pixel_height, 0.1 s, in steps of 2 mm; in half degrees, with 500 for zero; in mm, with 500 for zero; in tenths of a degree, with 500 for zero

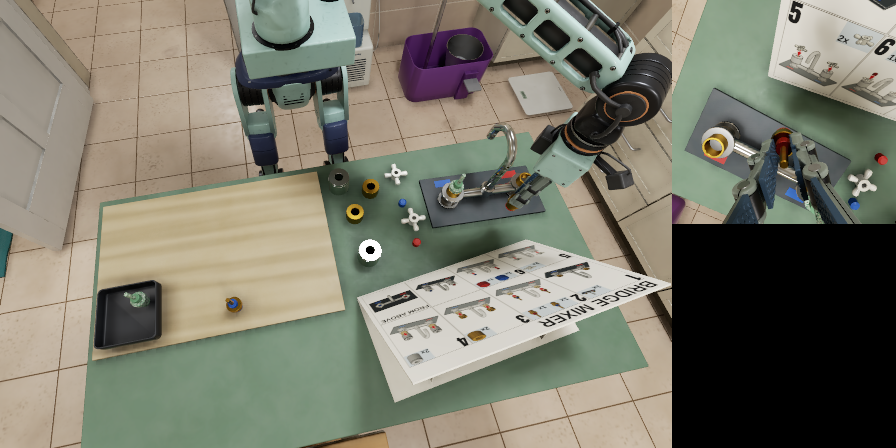R 379 614 330, 0 100 0, -60 0 -80, 17. Base. Camera 1639, 1 92 40, 100 -1 0

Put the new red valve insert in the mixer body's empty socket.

R541178514500500499492 B500500500
